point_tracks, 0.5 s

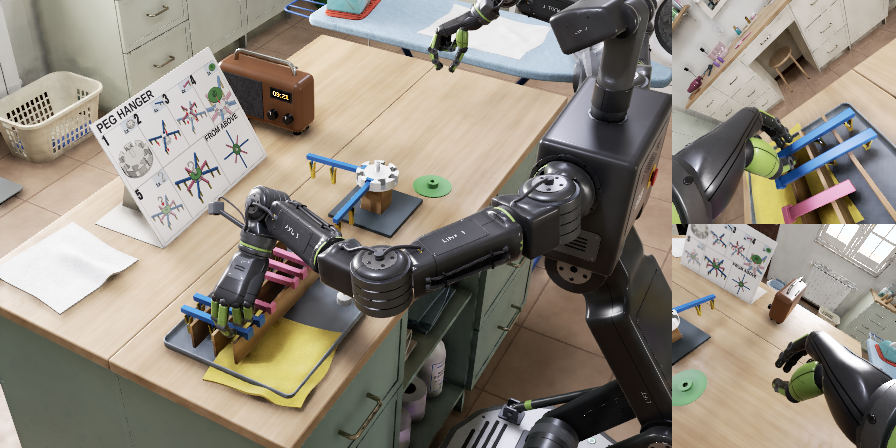R 263 -380 2078, -13 91 40, -92 -26 29, 15, tips 15 31 125, 24 62 125, 6 62 125, -10 41 66, -21 39 59. L -184 176 1563, 0 80 59, 50 -52 70, 19, tips 15 -30 125, 24 -64 126, 6 -64 126, -10 -40 66, -22 -39 59. Base. Camera 1162, 0 -80 -60
0: (454.1, 14.2, 2.030)
1: (451.9, 65.9, 2.073)
2: (437.7, 62.9, 2.084)
3: (0.015, 0.031, 0.125)
4: (0.024, 0.062, 0.125)
5: (0.006, 0.062, 0.125)
6: (-0.010, 0.041, 0.066)
7: (-0.021, 0.039, 0.059)
10: (228.2, 269.4, 1.491)
11: (239.2, 314.5, 1.576)
12: (226.7, 327.3, 1.549)
13: (0.015, -0.030, 0.125)
14: (0.024, -0.064, 0.126)
15: (0.006, -0.064, 0.126)
16: (-0.010, -0.040, 0.066)
17: (-0.022, -0.039, 0.059)
base: (0.000, 0.000, 0.000)

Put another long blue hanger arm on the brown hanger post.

0: (454.1, 14.1, 2.030)
1: (451.9, 65.9, 2.073)
2: (437.7, 62.9, 2.084)
10: (228.7, 274.1, 1.496)
11: (239.5, 318.8, 1.581)
12: (227.2, 331.6, 1.554)
17: (-0.021, -0.039, 0.058)
